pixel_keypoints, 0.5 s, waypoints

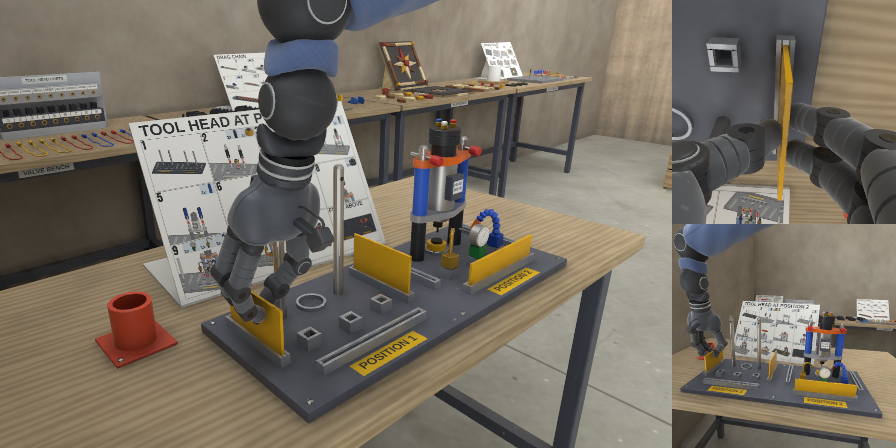R -97 95 657, -23 83 52, -75 19 -63, 0, tips 0 -12 176, 15 10 178, -15 11 178. Base. Camera 1213, 0 -93 -36

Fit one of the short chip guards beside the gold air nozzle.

R438461482t500508497i500494498m500495498 B500500500
